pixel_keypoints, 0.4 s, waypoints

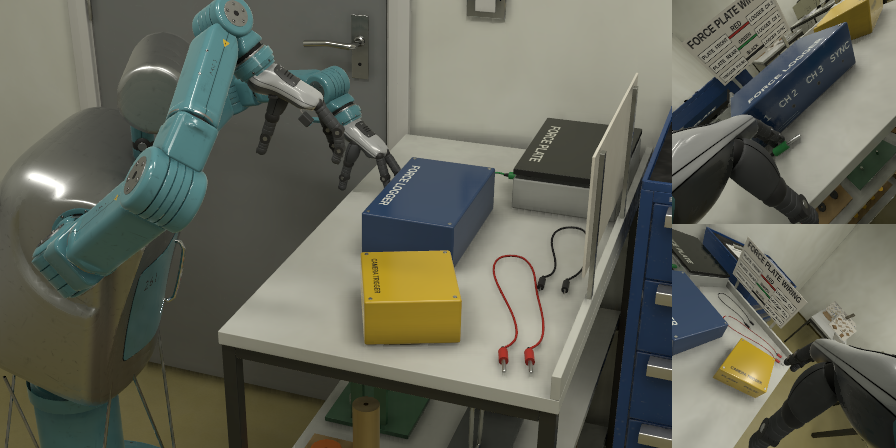R -55 -112 1692, 2 90 43, 98 8 -20, 96, tips 15 -12 123, 21 106 124, 4 106 125. L 64 -69 2243, -2 94 34, -87 -18 45, 96, tips 15 10 123, 21 -103 125, 4 -106 125. Base. Camera 929, -2 -90 -43

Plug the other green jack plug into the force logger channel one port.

L532360500512442497549452503t500478501i500511500m500519500
